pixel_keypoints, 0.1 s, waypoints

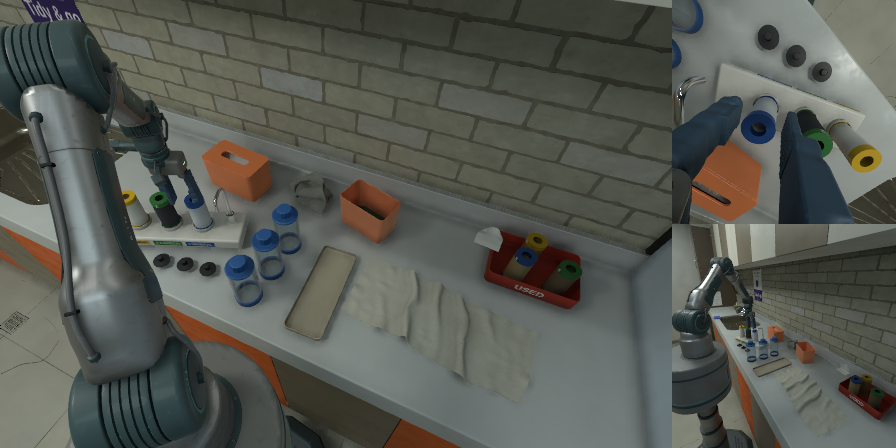R -440 -71 975, -4 65 76, -100 -1 -4, 49. Base. Camera 901, 1 -65 -76

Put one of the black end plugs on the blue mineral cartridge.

R325445458349495462328493462 B500500500
